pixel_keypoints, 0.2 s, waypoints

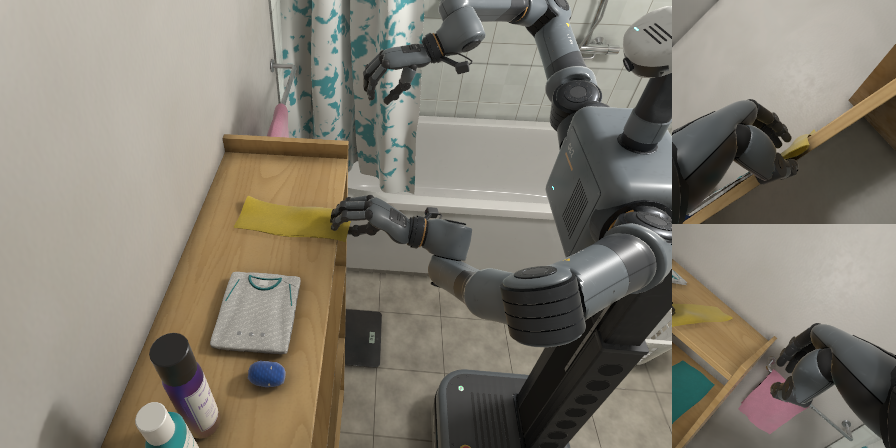R 101 -293 1115, -41 67 62, -91 -24 -35, 25, tips 17 26 124, 25 67 124, 6 68 124, -14 68 121. L 15 -3 1014, -86 25 45, 49 66 57, 28, tips 17 -25 124, 25 -68 125, 6 -69 125, -14 -67 121. Camera 724, 0 -70 -71

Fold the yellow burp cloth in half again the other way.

R569237500t500499500i500500500m500500500r500500500 L560473498512505496503487501t500494500i500505500m500505500r500504500
